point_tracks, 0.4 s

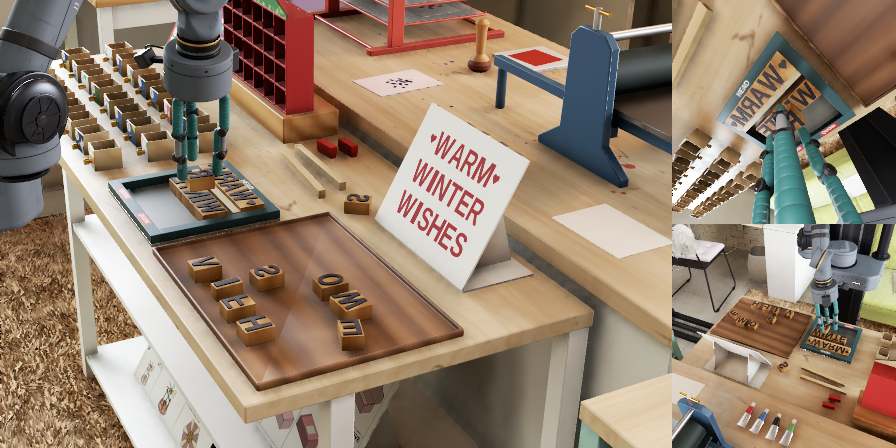R -215 -94 1732, -8 79 60, 34 59 -73, 47. Base. Camera 766, 1 -90 -44
0: (196.8, 95.2, 1.659)
1: (190.8, 150.4, 1.756)
2: (201.7, 174.1, 1.708)
base: (0.000, 0.000, 0.000)

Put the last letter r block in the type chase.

0: (178.0, 77.0, 1.735)
1: (170.4, 132.2, 1.827)
2: (182.0, 151.3, 1.787)
